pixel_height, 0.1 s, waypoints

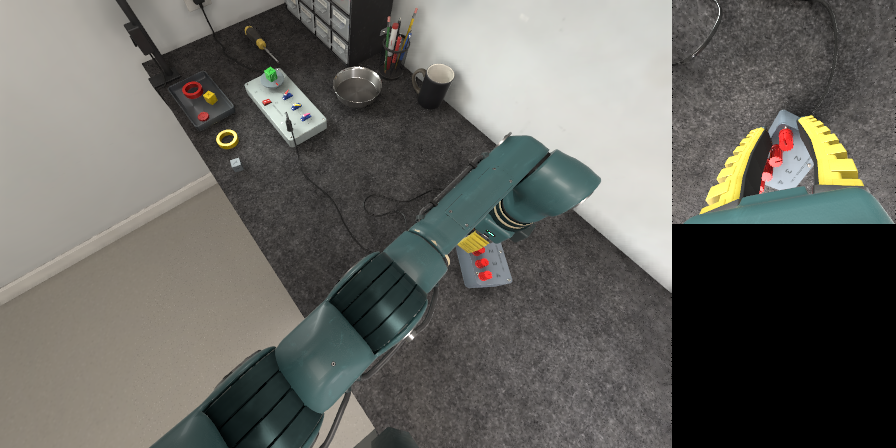R 306 539 178, 0 100 0, 69 0 73, 37. Base. Camera 602, 0 93 36, 100 0 0

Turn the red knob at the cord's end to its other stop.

R474234077500501500499 B500500500
